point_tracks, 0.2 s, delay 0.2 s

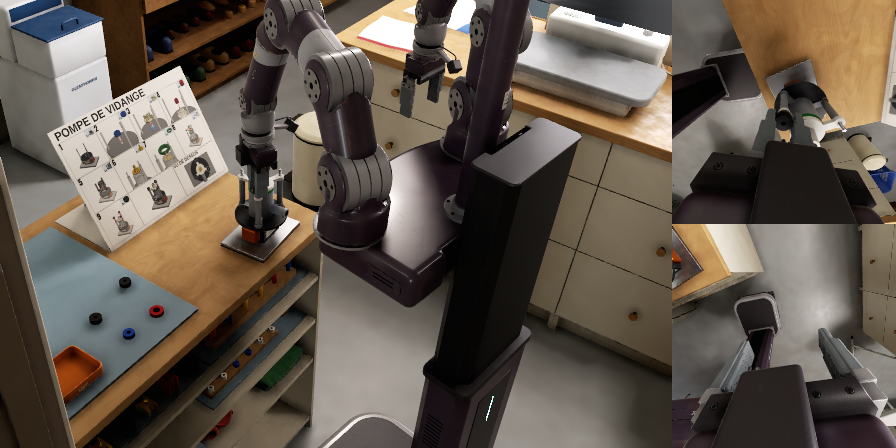R 195 -280 1743, -6 78 62, 67 -43 61, 94. L -173 -81 1667, -6 78 62, -48 -57 67, 25. Base. Camera 1159, 6 -78 -62
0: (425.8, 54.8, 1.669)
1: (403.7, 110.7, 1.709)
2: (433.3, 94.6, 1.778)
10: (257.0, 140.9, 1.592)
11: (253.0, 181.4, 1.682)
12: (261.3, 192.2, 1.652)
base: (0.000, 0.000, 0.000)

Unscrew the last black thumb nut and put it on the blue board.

0: (425.7, 54.8, 1.669)
1: (403.6, 110.7, 1.709)
2: (433.3, 94.5, 1.778)
10: (257.1, 139.1, 1.590)
11: (255.0, 182.9, 1.670)
12: (259.7, 187.5, 1.658)
base: (0.000, 0.000, -0.001)
